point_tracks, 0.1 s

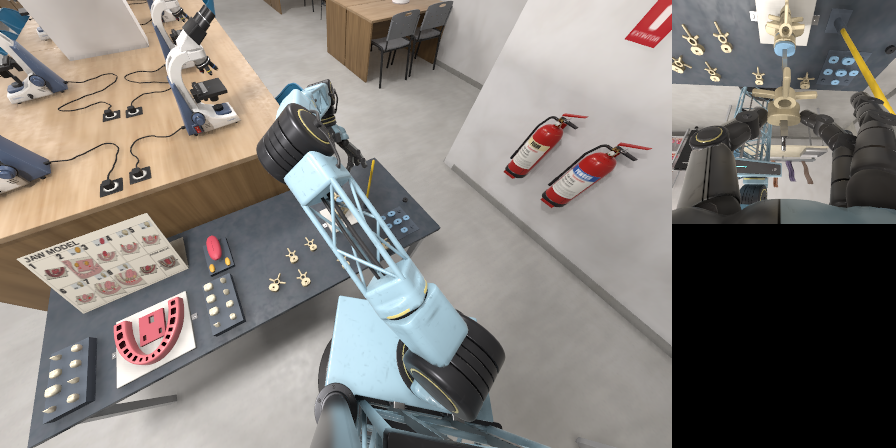R 19 -219 918, 25 83 50, 87 -42 25, 41, tips 0 -34 176, 30 95 176, 0 31 178, -30 95 176. Camera 998, 0 -54 -84
0: (332.0, 139.9, 0.859)
1: (333.1, 172.3, 0.911)
2: (346.1, 166.9, 0.926)
3: (0.000, -0.034, 0.176)
4: (0.030, 0.095, 0.176)
5: (0.000, 0.031, 0.178)
6: (-0.030, 0.095, 0.176)

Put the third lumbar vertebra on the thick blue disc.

0: (331.9, 147.7, 0.888)
1: (334.5, 178.0, 0.942)
2: (344.1, 174.0, 0.953)
3: (0.000, -0.020, 0.172)
5: (0.000, 0.010, 0.172)
